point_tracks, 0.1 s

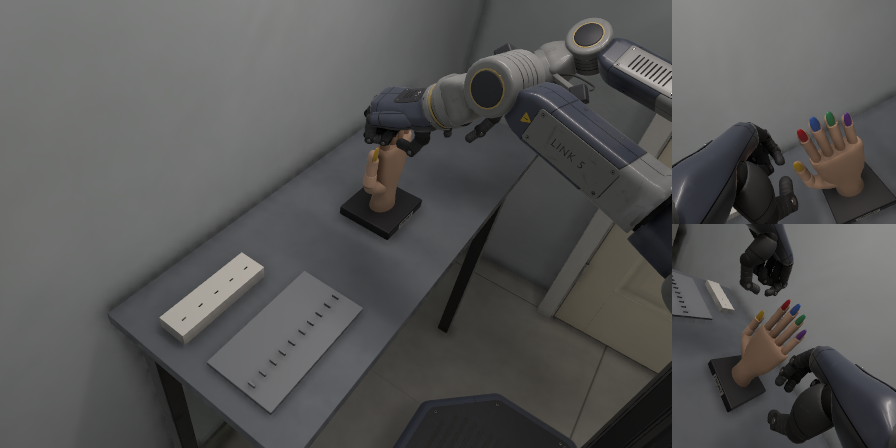R 220 -164 891, -36 65 67, -93 -27 -24, 30, tips 15 24 124, 24 69 125, 6 69 125, -10 40 66, -21 39 59. L 83 -122 769, -11 52 85, 80 56 -24, 7, tips 17 -32 106, 18 -63 109, 7 -44 74, -10 -40 66, -22 -39 59. Base. Camera 650, 9 -71 -69
0: (498.0, 73.4, 0.810)
1: (471.2, 135.1, 0.897)
2: (446.6, 126.2, 0.885)
3: (0.015, 0.024, 0.124)
4: (0.024, 0.069, 0.125)
5: (0.006, 0.069, 0.125)
6: (-0.010, 0.040, 0.066)
7: (-0.021, 0.039, 0.059)
10: (407.8, 84.3, 0.668)
11: (396.5, 147.9, 0.766)
12: (382.2, 138.9, 0.773)
13: (0.017, -0.032, 0.106)
14: (0.018, -0.063, 0.109)
15: (0.007, -0.044, 0.074)
16: (-0.010, -0.040, 0.066)
17: (-0.022, -0.039, 0.059)
base: (0.000, 0.000, 0.000)

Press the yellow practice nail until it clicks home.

0: (498.2, 73.6, 0.810)
1: (471.4, 135.2, 0.896)
2: (446.7, 126.3, 0.884)
5: (0.006, 0.070, 0.125)
10: (418.6, 73.0, 0.622)
11: (405.3, 142.3, 0.720)
12: (389.9, 132.7, 0.727)
13: (0.017, -0.031, 0.106)
14: (0.018, -0.062, 0.108)
17: (-0.021, -0.039, 0.059)
